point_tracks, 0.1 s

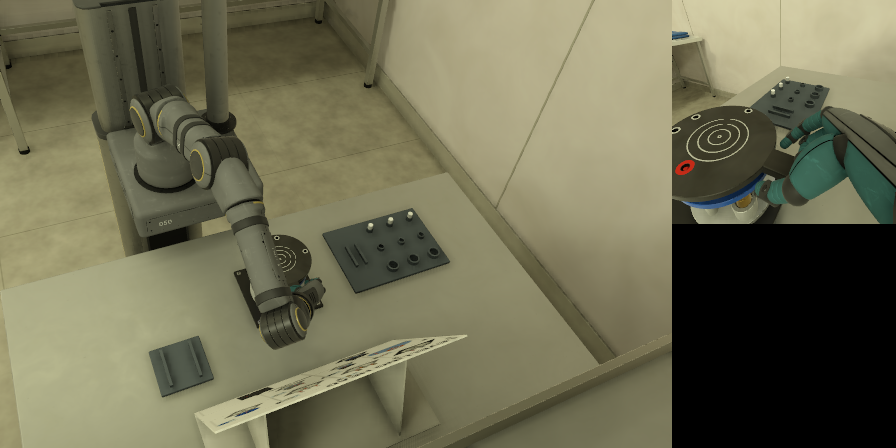R -80 127 1189, -44 1 90, 86 -28 43, 28, tips 13 12 104, 13 69 105, 5 36 59. Base. Camera 1085, 12 -65 -75
0: (319.7, 292.4, 1.081)
1: (283.4, 291.0, 1.178)
2: (305.1, 283.0, 1.199)
3: (0.013, 0.012, 0.104)
4: (0.013, 0.069, 0.105)
5: (0.005, 0.036, 0.059)
base: (0.000, 0.000, 0.000)

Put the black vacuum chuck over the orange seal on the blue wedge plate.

0: (320.1, 291.4, 1.079)
1: (284.4, 291.6, 1.176)
2: (305.9, 283.6, 1.197)
3: (0.013, 0.011, 0.105)
4: (0.013, 0.067, 0.105)
5: (0.005, 0.036, 0.064)
